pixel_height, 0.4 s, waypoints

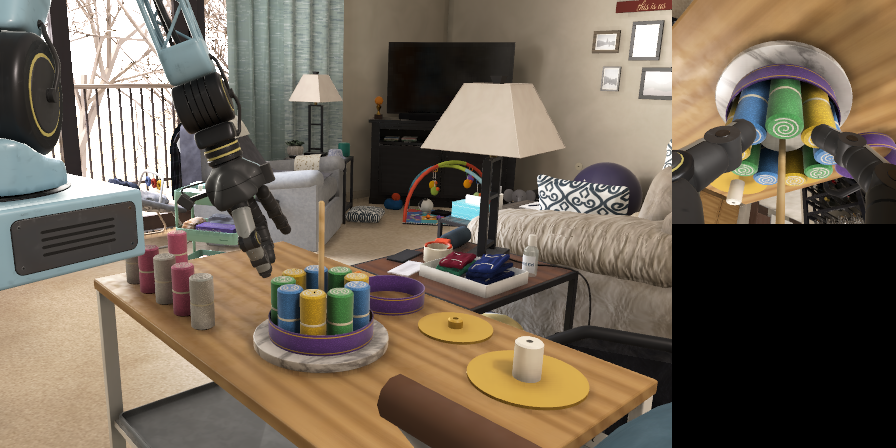R -119 315 1017, 34 94 0, 0 0 100, 48, tips 0 -37 176, 30 125 157, 0 35 178, -30 123 159. Camera 473, 0 24 97, 100 -1 0

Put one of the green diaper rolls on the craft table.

R267271132500500500499t500500500i500500500m500500500r500502498
